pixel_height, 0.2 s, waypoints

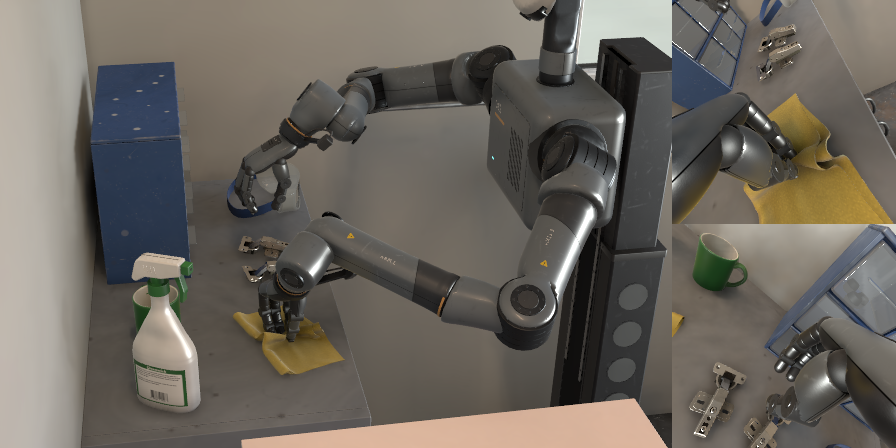R -136 915 1786, -3 100 -1, -98 -3 -20, 26, tips 17 25 123, 25 68 124, 6 68 125, -14 68 121. L -83 1037 1540, 0 100 0, 45 0 -89, 0, tips 16 -35 125, 24 -51 125, 6 -51 125, -13 -49 121. Camera 1054, 0 47 88, 100 0 0

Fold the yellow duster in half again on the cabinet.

R263203139500500500501t500500500i500501501m500500500r500500500 L288331014500500499500t506458479i498522489m500512493r500500500
